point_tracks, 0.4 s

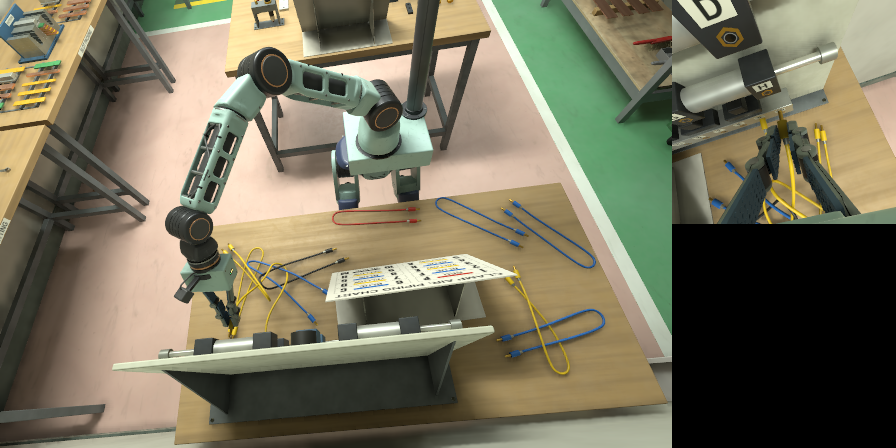R -262 231 787, 10 82 57, -99 6 9, 13. Base. Camera 967, -11 -45 -89
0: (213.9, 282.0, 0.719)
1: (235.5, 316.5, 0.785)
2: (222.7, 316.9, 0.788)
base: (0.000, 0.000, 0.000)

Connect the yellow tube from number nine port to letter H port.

0: (209.2, 286.7, 0.703)
1: (231.2, 321.9, 0.768)
2: (223.2, 322.8, 0.769)
